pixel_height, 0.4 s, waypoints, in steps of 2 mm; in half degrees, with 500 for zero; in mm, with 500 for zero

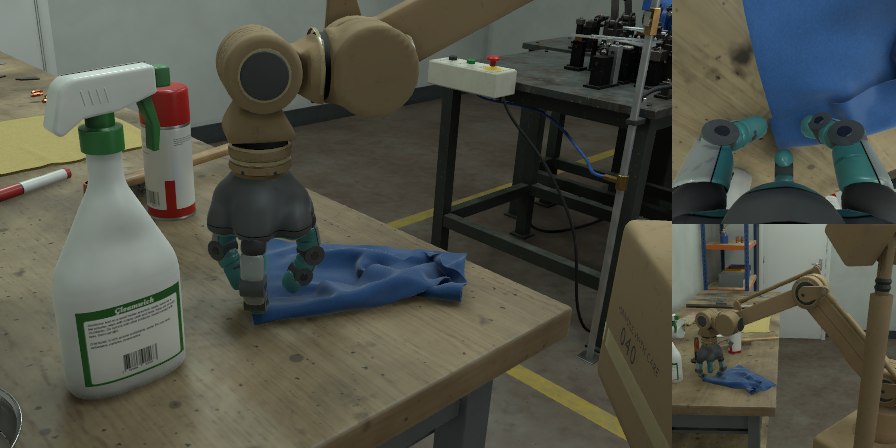R -68 340 648, 0 100 0, 83 0 -56, 42, tips 0 -31 120, 27 16 119, -27 16 120. Camera 1273, 1 39 92, 100 -2 0

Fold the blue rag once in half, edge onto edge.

R263288461500500500498t500502500i499499500m501499500
